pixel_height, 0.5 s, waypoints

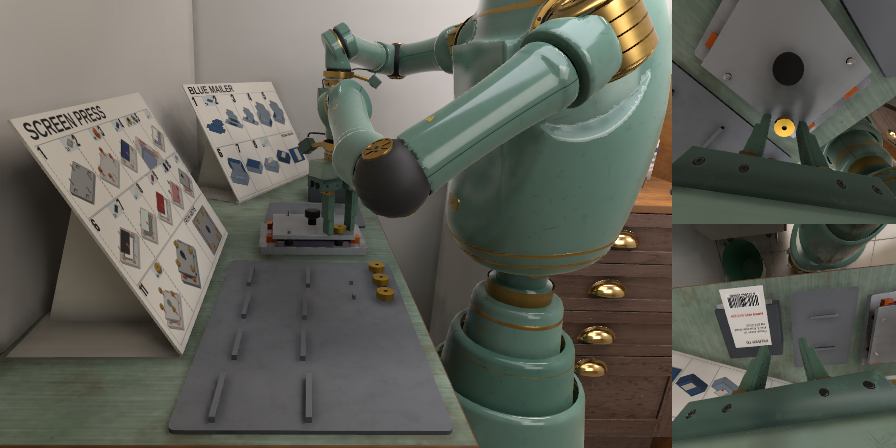R 8 172 1177, 0 100 0, 19 0 -98, 40. L 19 280 853, 0 100 0, 81 0 59, 36. Base. Camera 334, 2 31 95, 100 -5 0

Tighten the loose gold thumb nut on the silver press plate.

R335137162 L338225053500375500500 B500500500
